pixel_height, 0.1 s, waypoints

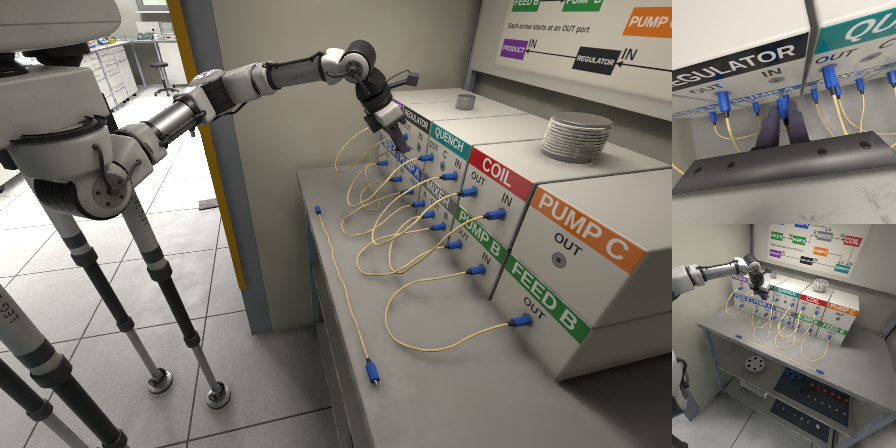R 161 274 741, 52 85 11, 21 -1 -98, 14. Base. Camera 454, 0 56 83, 100 0 0

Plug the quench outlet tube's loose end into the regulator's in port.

R403146178500499500486 B500500500
